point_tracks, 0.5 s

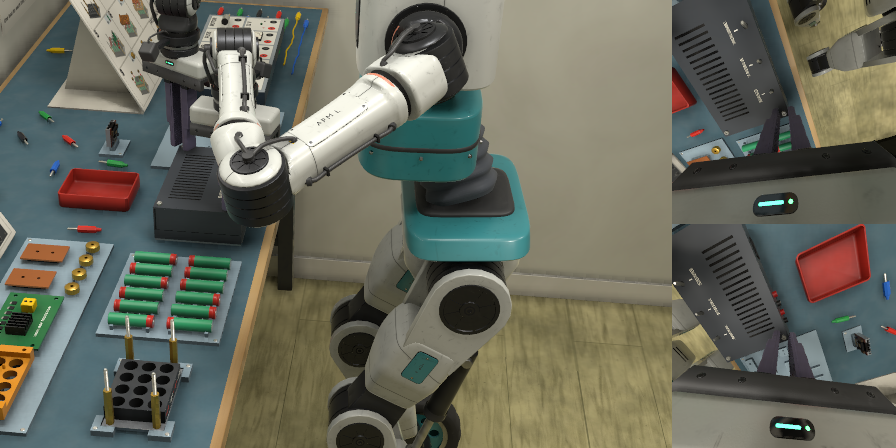R -263 -144 1925, -3 85 53, -81 -33 48, 16. L -157 -34 1758, -4 85 53, 96 18 -22, 16. Base. Camera 984, 4 -85 -53
0: (179.4, 75.0, 1.862)
1: (190.1, 142.1, 1.917)
2: (174.3, 135.9, 1.934)
10: (234.2, 133.2, 1.695)
11: (245.9, 203.4, 1.754)
12: (224.1, 199.4, 1.762)
base: (0.000, 0.000, 0.000)

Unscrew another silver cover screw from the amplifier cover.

0: (179.1, 75.2, 1.863)
1: (179.6, 144.1, 1.911)
2: (184.2, 134.5, 1.942)
10: (234.4, 133.4, 1.694)
11: (236.9, 207.4, 1.743)
12: (233.3, 195.7, 1.773)
